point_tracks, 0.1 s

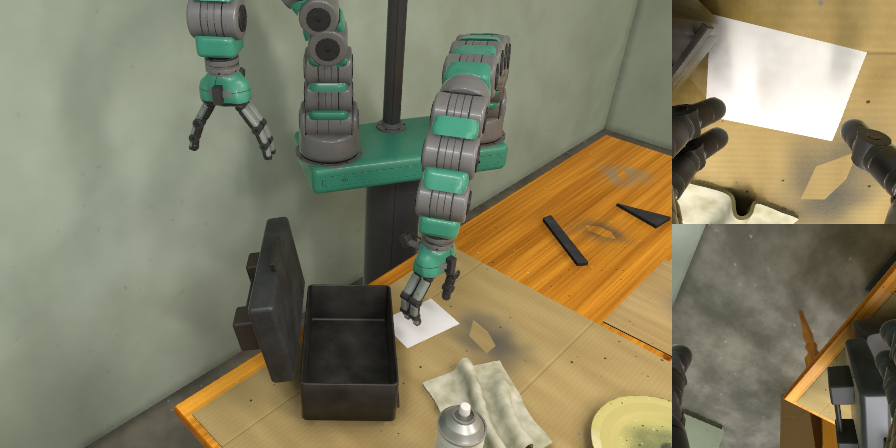R -198 -147 1144, 0 83 56, 98 10 -15, 126, tips 0 -75 146, 12 74 147, -12 74 147. L 183 156 1175, -1 83 55, 76 -36 55, 80, tips 0 49 146, 12 -48 147, -12 -48 147. Camera 841, 0 -83 -56
0: (223.7, 84.8, 1.077)
1: (193.8, 142.4, 1.155)
2: (267.5, 148.7, 1.132)
3: (0.000, -0.075, 0.146)
4: (0.012, 0.074, 0.147)
5: (-0.012, 0.074, 0.147)
10: (435.3, 253.6, 1.108)
11: (445.8, 292.6, 1.202)
12: (411.4, 314.6, 1.147)
13: (0.000, 0.049, 0.146)
14: (0.012, -0.048, 0.147)
15: (-0.012, -0.048, 0.147)

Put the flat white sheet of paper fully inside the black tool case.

0: (223.7, 84.8, 1.077)
1: (193.8, 142.4, 1.155)
2: (267.6, 148.7, 1.132)
10: (434.4, 261.4, 1.118)
11: (445.1, 299.3, 1.212)
12: (411.0, 321.6, 1.157)
